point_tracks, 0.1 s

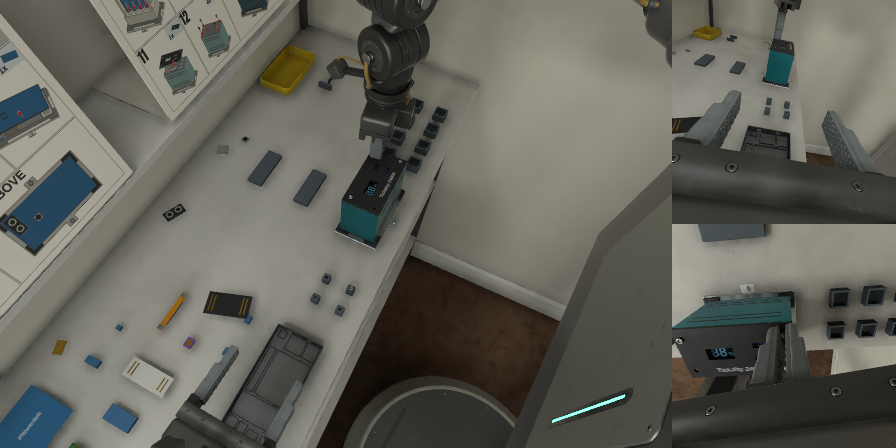R 71 -130 800, -2 52 85, 31 -81 50, 6. L -92 188 586, 45 -68 58, 89 40 -22, 84. Base. Camera 1585, 2 -51 -86
0: (384.6, 94.4, 0.698)
1: (374.6, 152.9, 0.794)
2: (378.5, 141.8, 0.807)
10: (202.7, 467.5, 0.517)
11: (297.4, 393.2, 0.574)
12: (226.5, 354.2, 0.597)
base: (0.000, 0.000, 0.000)

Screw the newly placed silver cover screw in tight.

0: (384.6, 94.5, 0.698)
1: (373.7, 152.5, 0.794)
2: (379.2, 142.2, 0.807)
10: (202.6, 467.5, 0.517)
11: (297.3, 393.1, 0.575)
12: (226.5, 354.1, 0.597)
